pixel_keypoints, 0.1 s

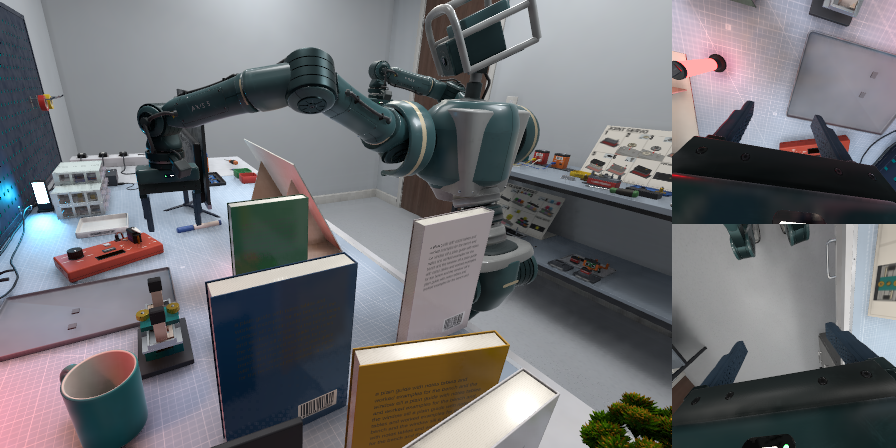R 139 -331 1211, -5 93 38, -86 15 -48, 110. L -343 -4 707, -5 92 38, -87 14 -48, 80. Base. Camera 432, 5 -93 -38

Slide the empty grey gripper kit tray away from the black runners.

R540312500 L335395501316484502367475501 B500500500
